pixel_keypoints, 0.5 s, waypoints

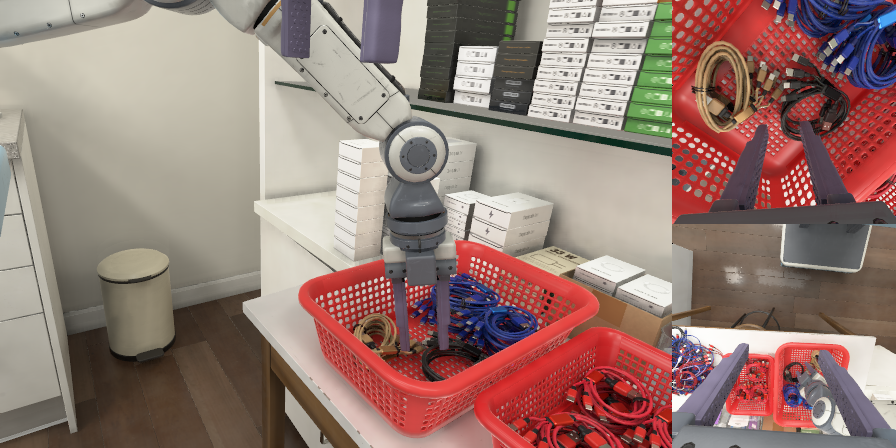R -2 -107 253, -5 93 36, -54 -33 78, 80. L 112 146 557, 12 93 34, 99 -8 -13, 36. Camera 392, 5 -93 -36

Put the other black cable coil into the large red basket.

R508054499 L560426449605565447531573457
